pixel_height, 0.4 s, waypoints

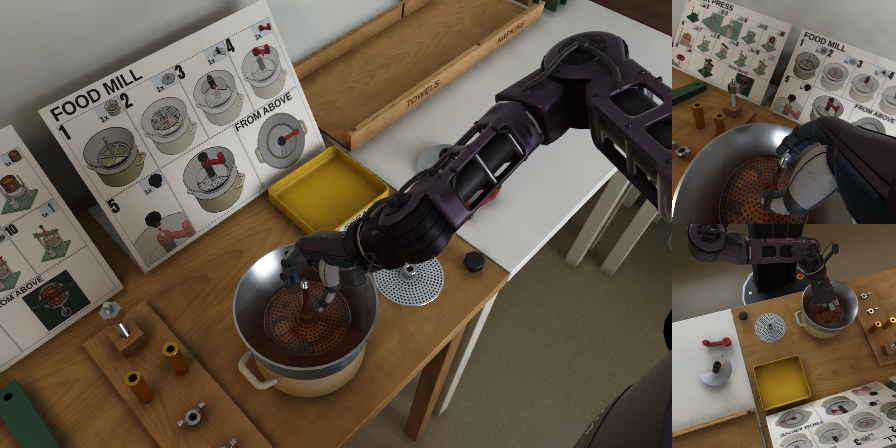R -41 641 379, -28 92 -28, -70 0 72, 41, tips 13 13 104, 20 66 105, 5 66 105, -8 34 56, -18 33 50. Base. Camera 804, 0 79 61, 100 0 0

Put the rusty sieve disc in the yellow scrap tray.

R306296146500500501500t500500500i500500500m500500500r500500500l500500500 B500500500
